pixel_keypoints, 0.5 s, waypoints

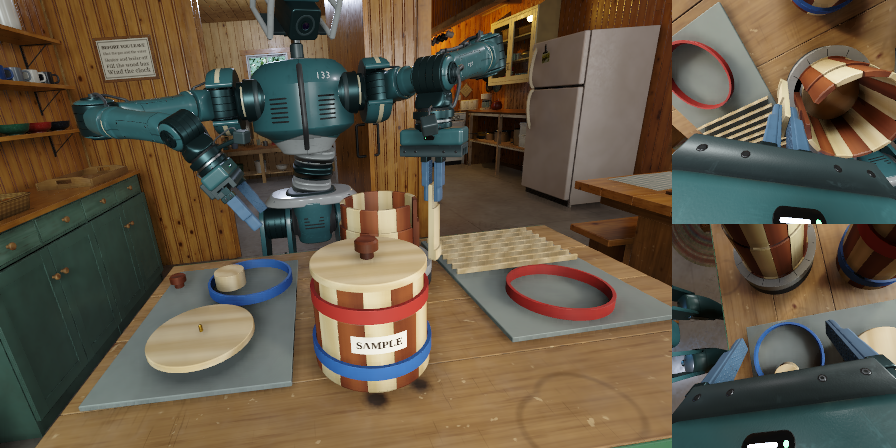R -159 -20 731, 61 73 31, 11 31 -94, 110. L 183 -56 680, 8 94 32, -85 -10 52, 8. Base. Camera 372, -8 -94 -32

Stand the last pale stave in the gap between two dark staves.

R379415500 L582366524577460520588462526 B500500500
